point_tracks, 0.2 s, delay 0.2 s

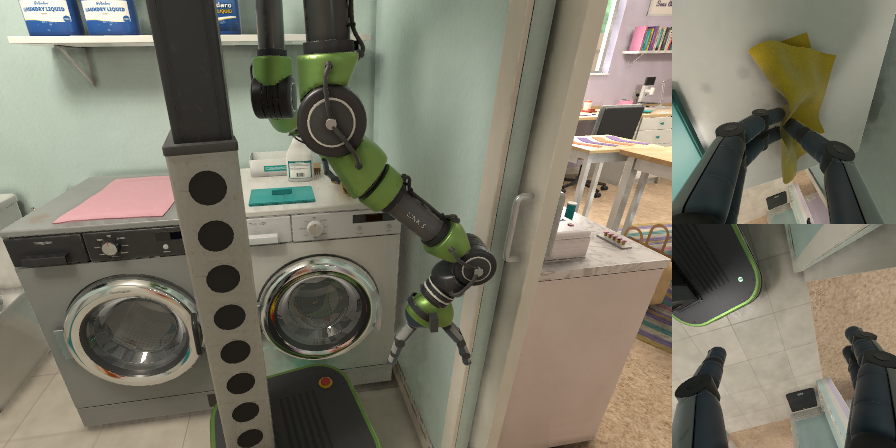R 190 271 738, 9 91 40, 100 -8 -5, 126, tips 0 -75 146, 12 74 147, -12 74 147. L 14 -168 1314, 31 86 41, 95 -28 -14, 0, tips 0 7 146, 12 -7 148, -12 -6 147. Base. Camera 1282, -2 -91 -41
0: (428.1, 307.6, 0.690)
1: (391.7, 357.5, 0.742)
2: (463.7, 353.3, 0.734)
3: (0.000, -0.075, 0.146)
4: (0.012, 0.074, 0.147)
5: (-0.012, 0.074, 0.147)
10: (328.3, 145.8, 1.265)
11: (341.4, 176.1, 1.313)
12: (336.1, 177.7, 1.315)
13: (0.000, 0.007, 0.146)
14: (0.012, -0.007, 0.148)
15: (-0.012, -0.006, 0.147)
base: (0.000, 0.000, 0.000)

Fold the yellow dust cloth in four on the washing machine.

0: (428.2, 307.6, 0.690)
1: (391.8, 357.5, 0.742)
2: (463.7, 353.4, 0.734)
10: (318.2, 152.0, 1.266)
11: (335.7, 179.6, 1.315)
12: (330.7, 182.0, 1.318)
13: (0.000, -0.002, 0.142)
14: (0.012, 0.002, 0.144)
15: (-0.012, 0.001, 0.144)
